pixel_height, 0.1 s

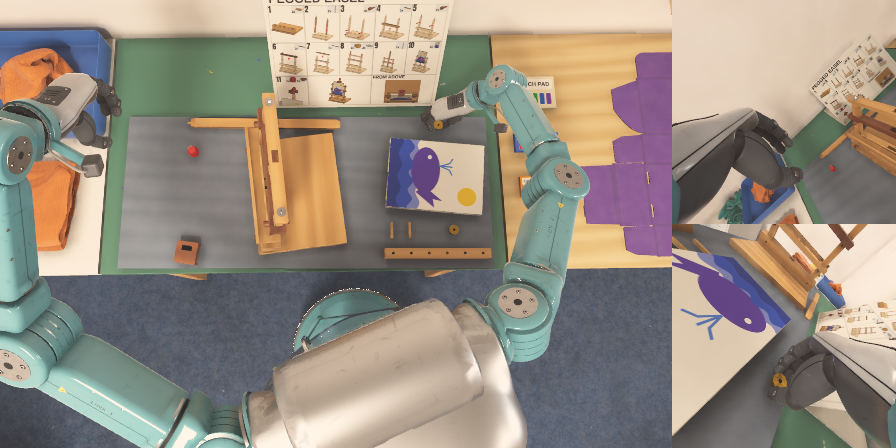R 273 1130 464, 0 100 0, -100 0 0, 18, tips 15 30 124, 24 63 125, 7 64 125. L -336 646 264, 0 100 0, -5 0 -100, 33, tips 15 -23 125, 24 -70 125, 7 -71 126. Base. Camera 1154, 0 98 18, 100 0 0

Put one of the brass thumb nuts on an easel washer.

R438121039501499500485t501510497i499495498m500495498 L106124508500500500501t500499500i500499500m500500500 B500500500
